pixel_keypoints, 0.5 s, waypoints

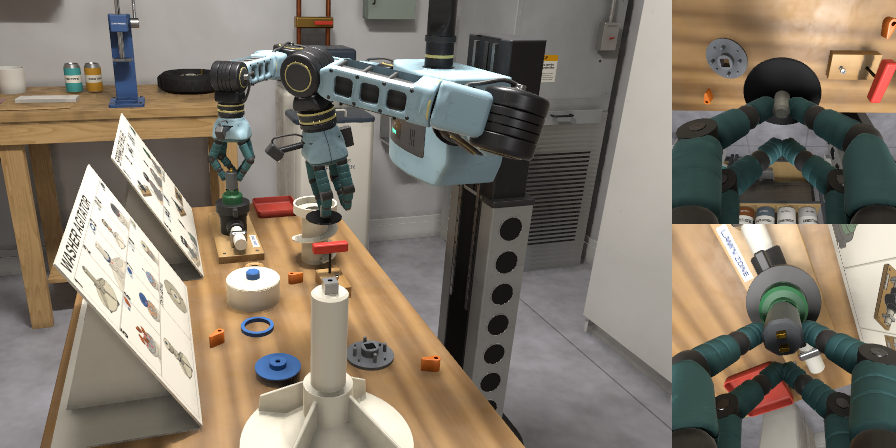R -237 -118 1410, -2 93 36, -99 -7 13, 21, tips 18 -19 130, 19 18 130, -19 4 130, -19 -6 130. L -2 -33 1006, 18 89 41, -27 -36 89, 6, tips 19 9 130, 19 -13 130, -19 -7 130, -19 4 130. Base. Camera 568, 2 -93 -37

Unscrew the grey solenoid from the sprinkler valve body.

R392345498400421502389422494t500523489i501462476m500465472r500535472 L485366500497466497500471502t500487494i500521489m500520489r500481488 B500500500
